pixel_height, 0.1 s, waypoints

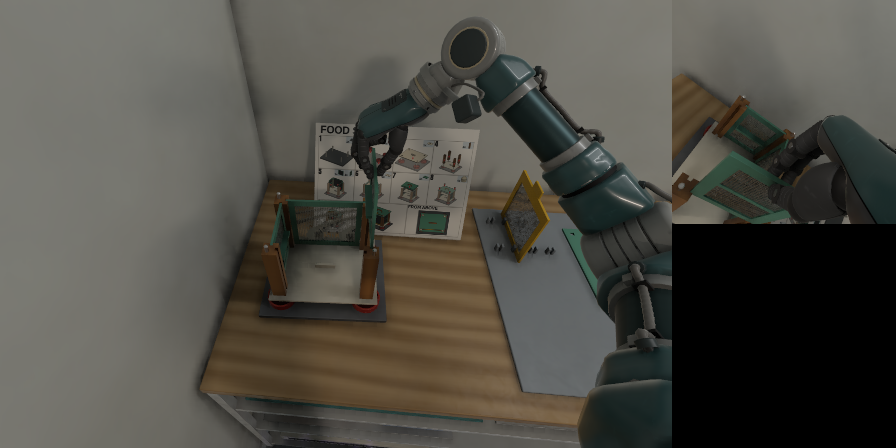R 68 354 441, -3 100 2, -100 -4 8, 1, tips 15 39 125, 24 54 126, 6 55 125, -10 43 56, -22 41 51. Base. Head -10 48. Camera 715, 0 75 66, 100 0 0

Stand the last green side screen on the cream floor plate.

R374172351499499500499t501517494i497491496m499492496r501499500l500500500 B500500500 E497499
